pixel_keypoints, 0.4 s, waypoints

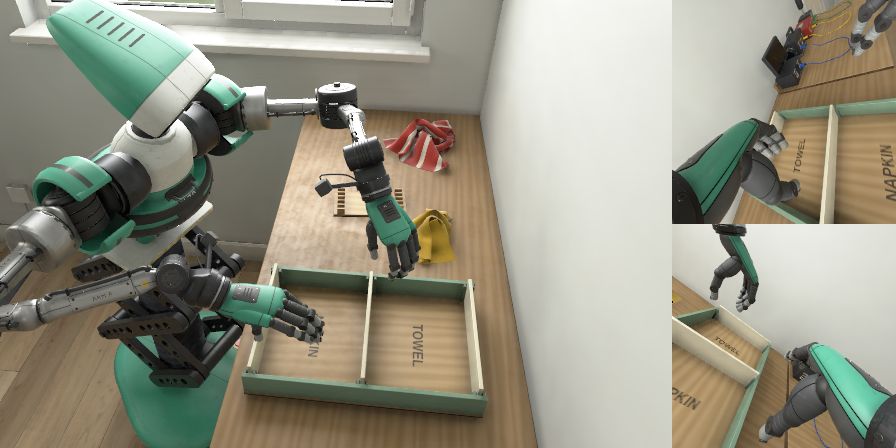R -84 185 963, 38 72 58, 92 -22 -33, 96, tips 15 -12 123, 21 106 124, 4 106 125, -13 107 122, -28 104 102. L 95 79 1093, 0 75 66, -54 -56 64, 49, tips 15 -15 124, 21 -79 125, 4 -79 125, -13 -79 122, -27 -81 109. Base. Camera 975, 0 -75 -66

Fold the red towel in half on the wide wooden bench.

R419588500422664500481648500t500500500i500500500m500500500r500500500l500500500 L550489500536542502558575499t500500500i500500500m500500500r500500500l500500500 B508527642
